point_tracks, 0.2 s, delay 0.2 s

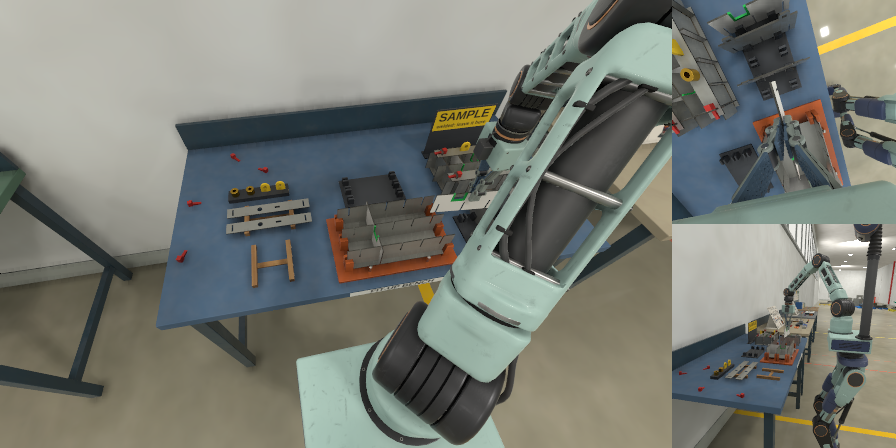R 359 -79 739, 0 59 81, 10 80 -59, 2. Base. Camera 729, 0 -59 -81
0: (494.6, 156.2, 0.642)
1: (472.2, 189.2, 0.745)
2: (475.6, 195.5, 0.732)
base: (0.000, 0.000, 0.000)

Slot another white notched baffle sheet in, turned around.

0: (466.2, 156.2, 0.640)
1: (445.6, 190.6, 0.741)
2: (452.6, 194.5, 0.733)
